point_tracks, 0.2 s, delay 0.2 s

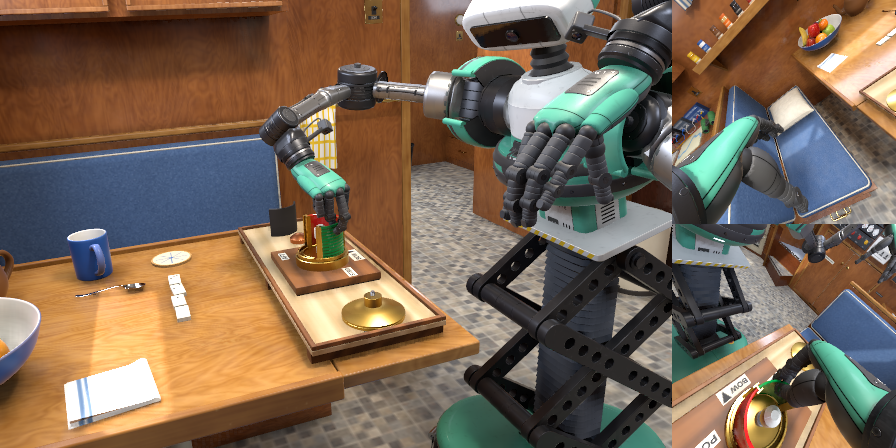R 3 3 1062, 16 91 37, 68 17 -71, 0, tips 14 38 125, 24 51 126, 5 54 125, -10 43 56, -22 42 51. L 231 -23 565, 5 95 32, 94 -16 31, 96, tips 15 12 123, 21 -106 124, 4 -106 125, -13 -107 122, -28 -104 102. Base. Camera 471, -5 -95 -32
0: (326.2, 165.4, 1.017)
1: (332.9, 223.6, 1.069)
2: (340.0, 225.4, 1.055)
3: (0.014, 0.038, 0.125)
4: (0.024, 0.051, 0.126)
5: (0.005, 0.054, 0.125)
6: (-0.010, 0.043, 0.056)
7: (-0.022, 0.042, 0.051)
10: (568.6, 80.7, 0.527)
11: (602.7, 192.6, 0.584)
12: (511.7, 208.8, 0.547)
13: (0.015, 0.012, 0.123)
14: (0.021, -0.106, 0.124)
15: (0.004, -0.106, 0.125)
16: (-0.013, -0.107, 0.122)
17: (-0.028, -0.104, 0.102)
base: (0.000, 0.000, 0.000)

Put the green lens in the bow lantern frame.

0: (326.3, 166.0, 1.019)
1: (331.1, 223.6, 1.074)
2: (342.1, 226.4, 1.052)
3: (0.014, 0.032, 0.124)
4: (0.024, 0.059, 0.126)
5: (0.005, 0.062, 0.125)
7: (-0.021, 0.041, 0.052)
